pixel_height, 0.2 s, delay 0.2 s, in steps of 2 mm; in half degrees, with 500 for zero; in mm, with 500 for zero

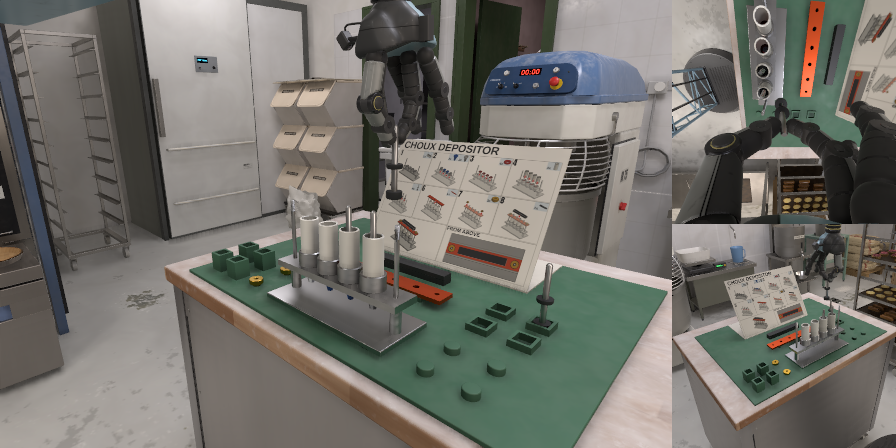R 89 47 655, 5 100 4, 72 -6 69, 4, tips 0 -15 175, 30 95 176, 0 12 177, -30 98 175. Camera 1277, -1 28 96, 100 2 0

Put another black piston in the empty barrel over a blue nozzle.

R337138608500500500496t500512495i500500500m500481491r500500500
